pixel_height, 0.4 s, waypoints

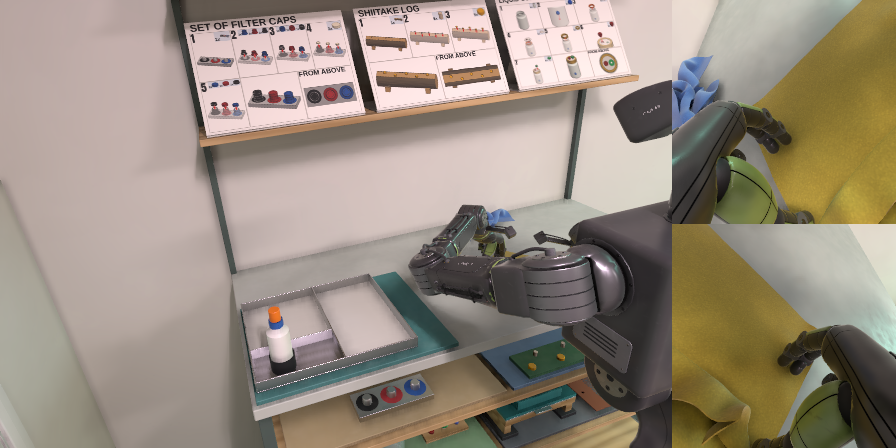R 588 684 1008, 0 100 1, 45 -1 89, 71, tips 15 4 124, 24 90 125, 6 90 125, -10 40 66, -21 39 60. L 416 684 1137, 1 100 2, -71 2 -70, 64, tips 15 -7 124, 24 -86 126, 6 -87 125, -10 -40 66, -21 -39 60. Base. Camera 699, -4 41 91, 100 9 0

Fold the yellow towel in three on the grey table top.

R570282012500500499501t500500500i500499500m499500501r500500500l500500500 L490264011500500500480t501482499i499508500m500509499r500500498l500500498 B500500500
